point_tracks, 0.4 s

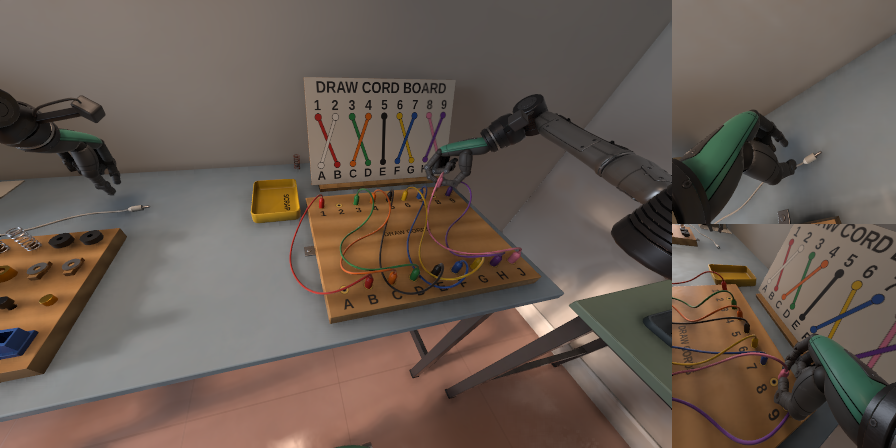R 263 -101 581, -27 86 44, -78 -46 42, 2, tips 16 34 106, 18 57 108, 7 45 63, -10 43 56, -22 42 51. L -476 -86 476, -5 72 70, 33 67 -66, 12, tips 15 -28 124, 15 -66 125, 6 -43 74, -10 -40 66, -21 -39 60. Base. Camera 1165, 6 -73 -69
0: (460.3, 136.6, 0.528)
1: (440.8, 185.8, 0.576)
2: (432.5, 182.5, 0.585)
3: (0.016, 0.034, 0.106)
4: (0.018, 0.057, 0.108)
5: (0.007, 0.045, 0.063)
6: (-0.010, 0.043, 0.056)
7: (-0.022, 0.042, 0.051)
10: (67.0, 124.9, 0.393)
11: (108.6, 186.8, 0.465)
12: (113.6, 178.5, 0.487)
13: (0.015, -0.028, 0.124)
14: (0.015, -0.066, 0.125)
15: (0.006, -0.043, 0.074)
16: (-0.010, -0.040, 0.066)
17: (-0.021, -0.039, 0.060)
base: (0.000, 0.000, 0.000)

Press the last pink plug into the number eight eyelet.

0: (460.6, 140.3, 0.527)
1: (438.8, 188.6, 0.576)
2: (431.4, 185.4, 0.584)
3: (0.018, 0.043, 0.101)
4: (0.020, 0.045, 0.101)
7: (-0.021, 0.041, 0.052)
10: (67.2, 124.8, 0.392)
11: (108.7, 186.8, 0.465)
12: (113.7, 178.4, 0.487)
13: (0.014, -0.027, 0.124)
14: (0.015, -0.065, 0.125)
15: (0.007, -0.043, 0.075)
17: (-0.022, -0.040, 0.059)
